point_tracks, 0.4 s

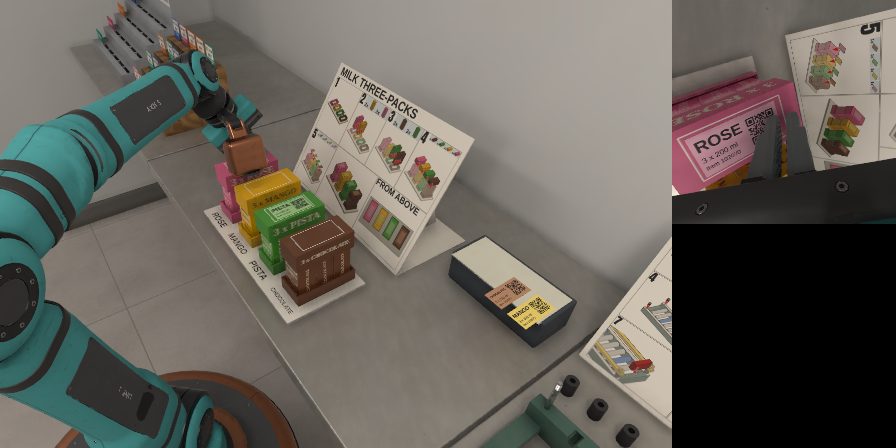R -166 -156 1033, 44 46 77, 71 -71 2, 6. Base. Camera 694, 0 -77 -64
0: (223.8, 115.0, 0.941)
1: (253.8, 154.8, 1.033)
2: (262.5, 146.1, 1.033)
base: (0.000, 0.000, 0.000)

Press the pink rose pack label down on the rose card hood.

0: (223.5, 113.1, 0.939)
1: (253.2, 153.5, 1.031)
2: (262.5, 144.2, 1.032)
